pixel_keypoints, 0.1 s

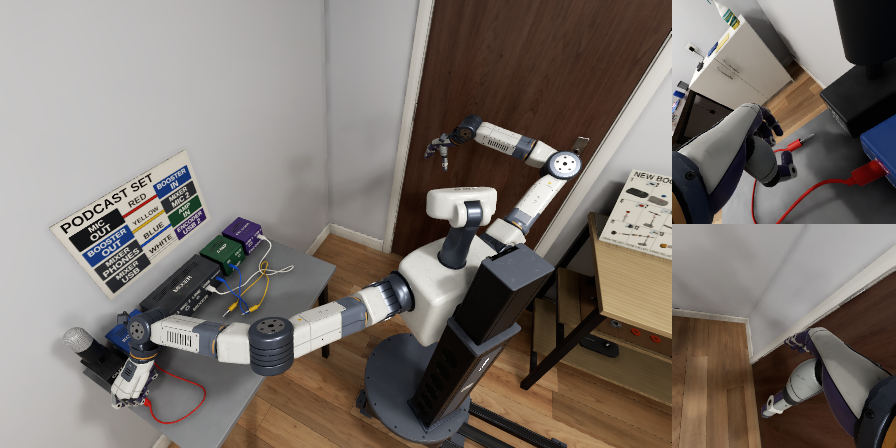R 426 -266 1336, 0 74 67, -45 -60 66, 96, tips 15 -12 123, 21 106 124, 4 106 125, -13 107 122, -28 104 102. L -516 446 831, 0 74 68, 49 -59 64, 15, tips 17 -26 106, 17 -68 107, 6 -44 74, -10 -40 66, -22 -39 60. Base. Camera 939, 0 -74 -68

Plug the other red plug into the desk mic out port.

R605367500607416500589397500 L286729500313747500302766500t500500500i500500500m500500499r500500500l500500500 B500500500
